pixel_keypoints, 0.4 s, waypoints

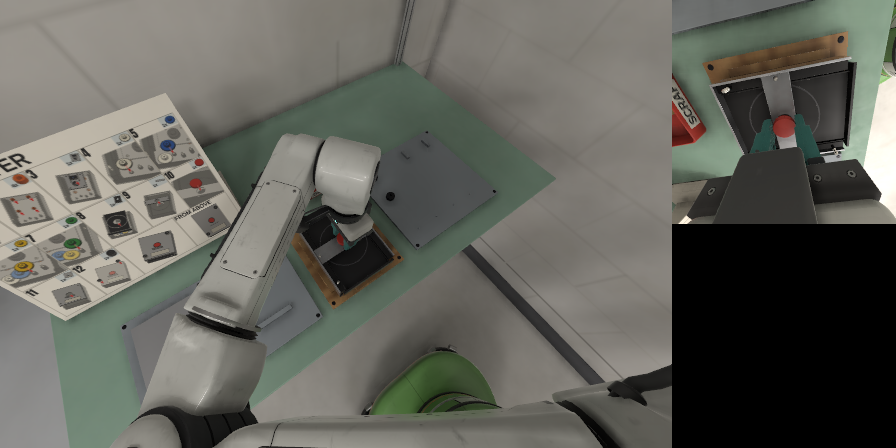R 19 27 526, 0 44 90, 56 75 -36, 30. Base. Head -34 64. Camera 542, 0 -44 -90

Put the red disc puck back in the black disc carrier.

R510478505502507501513530506 B500500500
